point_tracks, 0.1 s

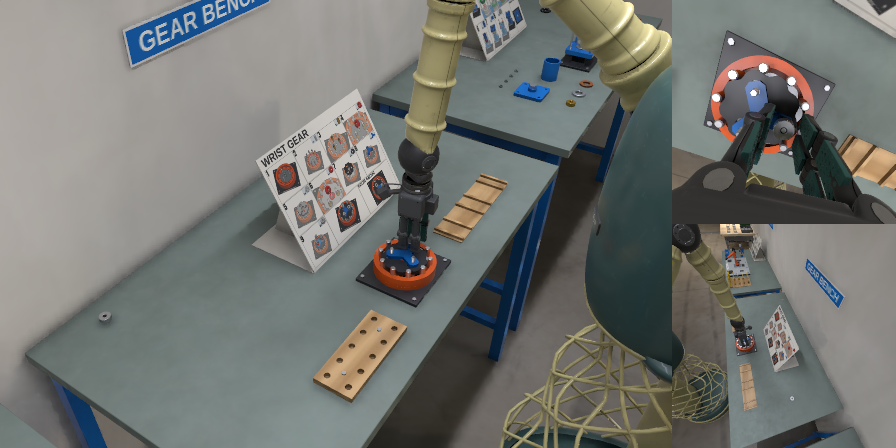R 178 33 1465, 2 78 63, 44 -57 69, 35. Base. Camera 1019, -1 -78 -62
0: (414.6, 195.8, 1.390)
1: (407.4, 244.2, 1.447)
2: (415.8, 230.4, 1.484)
base: (0.000, 0.000, 0.000)

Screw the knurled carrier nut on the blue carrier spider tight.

0: (414.6, 195.8, 1.390)
1: (410.1, 239.8, 1.459)
2: (413.1, 234.7, 1.473)
